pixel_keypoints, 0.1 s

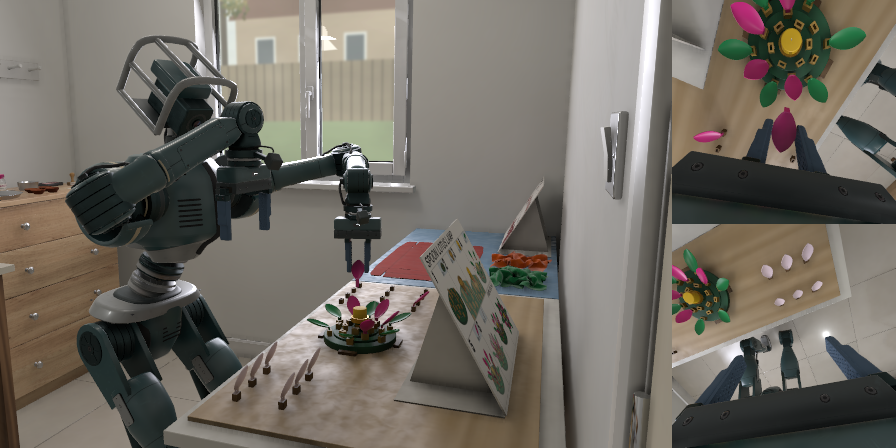R -173 9 1130, 0 99 17, -48 15 -86, 110. L 54 105 1425, 1 99 14, -99 -1 14, 31. Base. Camera 496, 0 -99 -17

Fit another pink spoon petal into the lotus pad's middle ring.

L513492477505567471521565485 B500500500
